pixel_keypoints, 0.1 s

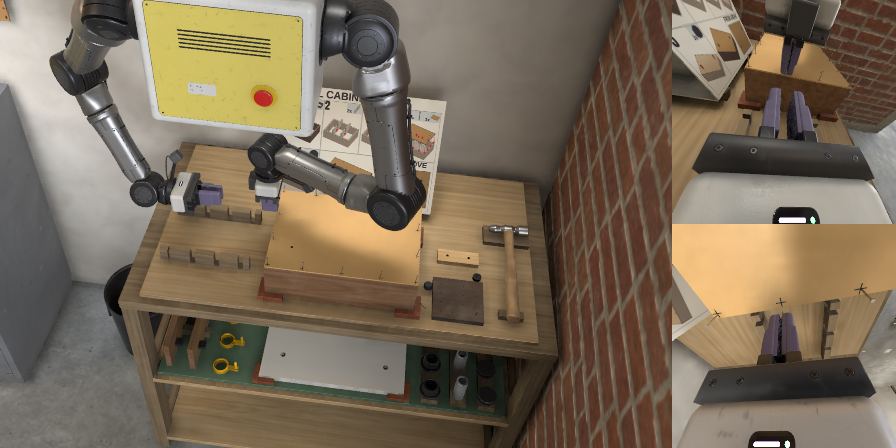R -161 -47 1772, -4 69 72, -11 72 -69, 2. L -293 -71 1780, 99 9 -6, -11 70 -70, 13. Base. Camera 1416, 5 -69 -73

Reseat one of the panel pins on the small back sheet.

R435411497436463496435469498 L333449500 B500500500
